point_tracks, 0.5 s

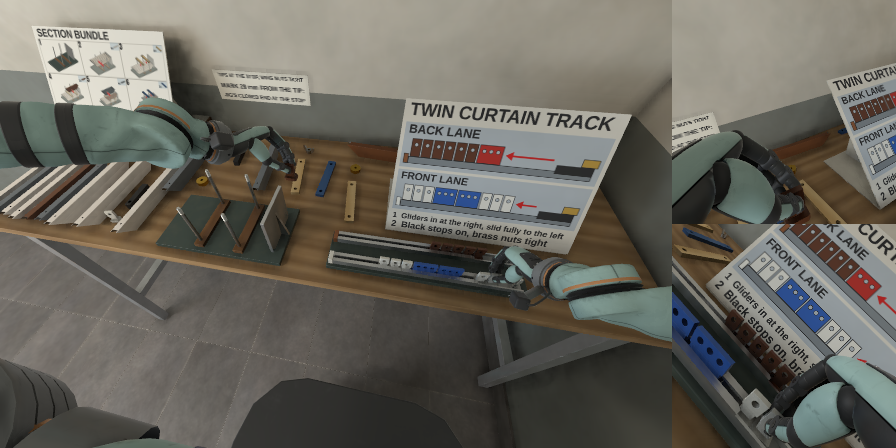R 325 105 542, -7 55 83, 6 -83 56, 0, tips 12 34 104, 17 46 105, 3 46 104. L -90 -110 501, 63 53 57, -26 83 -49, 0, tips 11 -33 104, 18 -46 104, 3 -45 105. Base. Head 12 46. Camera 544, -2 -62 -79
0: (535.6, 246.3, 0.442)
1: (496.1, 279.3, 0.536)
2: (493.5, 270.1, 0.547)
3: (0.012, 0.034, 0.104)
4: (0.017, 0.046, 0.105)
5: (0.003, 0.046, 0.104)
10: (233.1, 116.0, 0.433)
11: (285.1, 168.4, 0.496)
12: (288.8, 160.7, 0.506)
13: (0.011, -0.033, 0.104)
14: (0.018, -0.046, 0.104)
15: (0.003, -0.045, 0.105)
base: (0.000, 0.000, 0.000)
head: (0.201, 0.800)

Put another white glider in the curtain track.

0: (526.8, 245.2, 0.445)
1: (489.1, 278.3, 0.539)
2: (486.6, 269.2, 0.550)
3: (0.013, 0.041, 0.102)
4: (0.017, 0.039, 0.103)
5: (0.003, 0.044, 0.104)
10: (233.1, 115.9, 0.433)
11: (285.0, 168.4, 0.496)
12: (288.8, 160.7, 0.506)
13: (0.012, -0.042, 0.101)
14: (0.017, -0.041, 0.103)
15: (0.004, -0.042, 0.103)
head: (0.204, 0.799)
